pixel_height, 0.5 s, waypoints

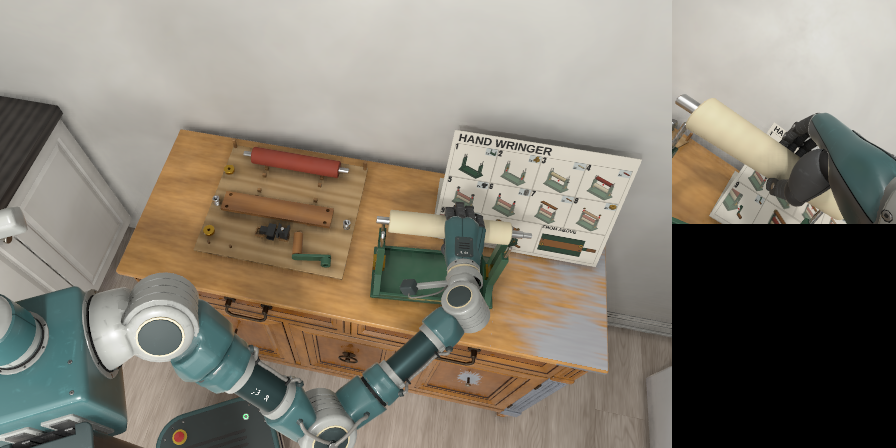R 218 977 530, 6 77 64, 8 -64 76, 42, tips 15 17 124, 20 74 126, 4 74 125, -12 74 122, -28 71 109. Base. Camera 1256, -2 88 48, 100 2 0

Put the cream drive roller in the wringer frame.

R440248175500500498485t501539487i500481496m500489497r500495499l500500500 B500500500
